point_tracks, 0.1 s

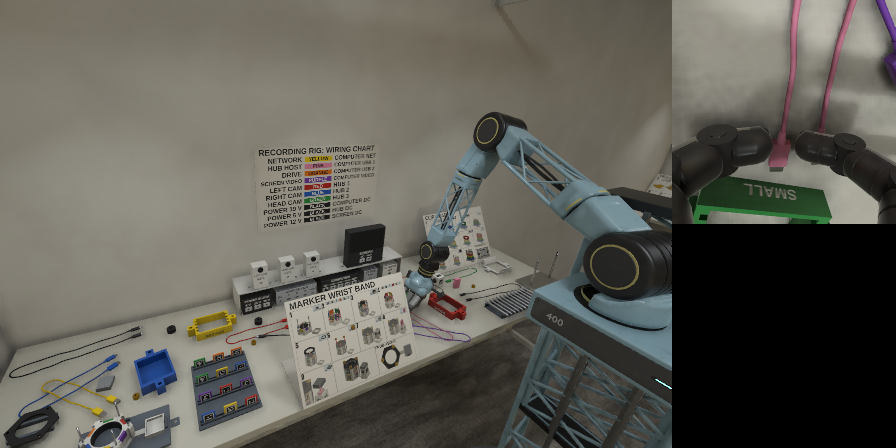R 302 350 1330, -25 88 39, -70 11 -70, 15, tips 0 -20 158, 30 124 157, 0 18 160, -30 125 157. Base. Camera 1636, 5 -92 -39
0: (418.6, 284.4, 1.283)
1: (410.6, 306.7, 1.342)
2: (406.0, 309.2, 1.317)
3: (0.000, -0.020, 0.158)
4: (0.030, 0.124, 0.157)
5: (0.000, 0.018, 0.160)
6: (-0.030, 0.125, 0.157)
base: (0.000, 0.000, 0.000)

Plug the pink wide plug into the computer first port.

0: (418.4, 285.8, 1.284)
1: (410.5, 308.1, 1.344)
2: (405.8, 310.6, 1.319)
3: (0.000, -0.021, 0.158)
4: (0.030, 0.125, 0.157)
5: (0.000, 0.018, 0.159)
6: (-0.030, 0.124, 0.157)
